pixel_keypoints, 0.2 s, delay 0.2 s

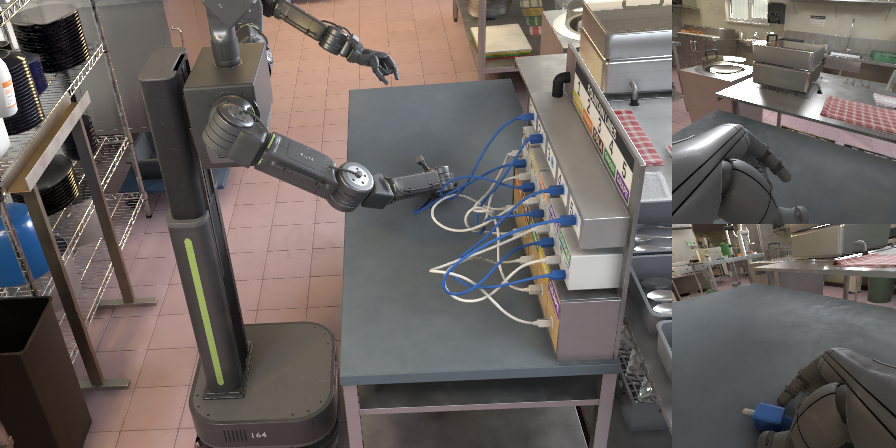R 275 -107 2226, -37 27 89, 83 -35 45, 15, tips 13 20 105, 13 59 105, 5 37 62, -9 34 56, -18 33 50. L 160 -425 2306, 50 86 -9, -78 40 -48, 15, tips 13 -20 104, 13 -59 105, 5 -36 63, -8 -34 55, -18 -33 50. Base. Camera 1178, -9 -83 -55

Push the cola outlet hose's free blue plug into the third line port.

R617420499592444500599439498t500505500i500499501m500500499r500500500l500500500 L533231500550284501557281499t501500500i500500500m500500500r500500500l500500500 B500500500
